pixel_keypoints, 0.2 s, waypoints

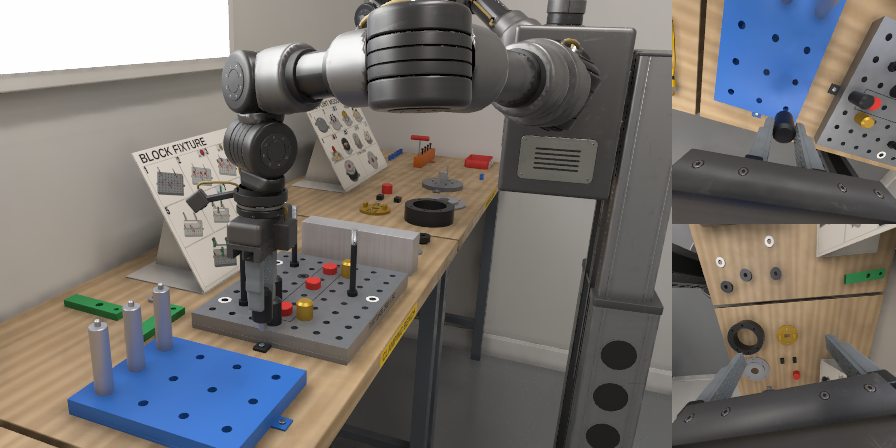R 87 -305 1563, -3 95 32, -97 -10 22, 110. L -101 99 838, -3 95 32, 30 -29 91, 28. Base. Camera 514, 3 -95 -32

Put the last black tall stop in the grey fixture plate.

R535248500558323501508319500 L434456570439568559430582575 B500500500
